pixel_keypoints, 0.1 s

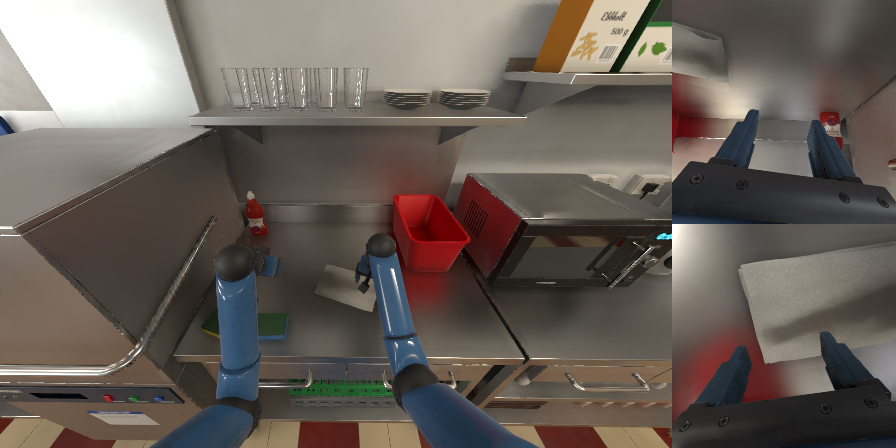R 120 200 773, 0 62 78, -95 -25 20, 79. L -195 122 668, 3 20 98, -98 -16 7, 57. Camera 664, 0 -82 -58

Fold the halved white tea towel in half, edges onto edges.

R538561530549596514518582519 L419558501
